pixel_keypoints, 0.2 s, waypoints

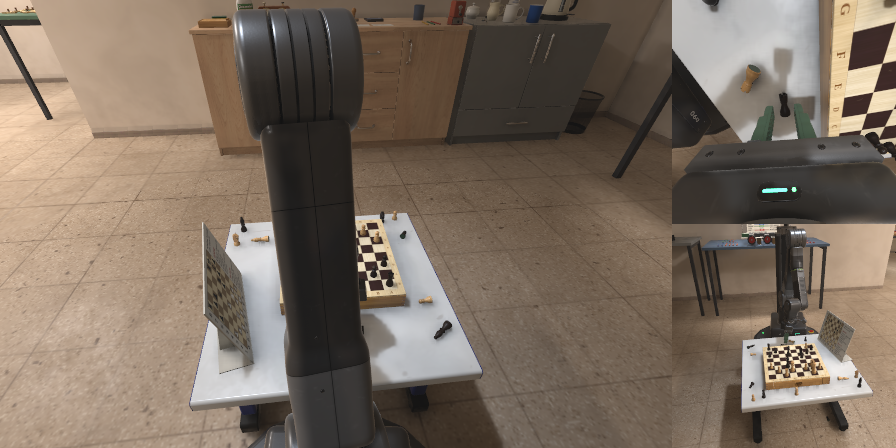R 33 215 744, 16 78 60, 3 -61 79, 28. Base. Camera 1075, 0 -79 -61

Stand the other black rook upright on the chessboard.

R497588503514653499514626499 B500500500
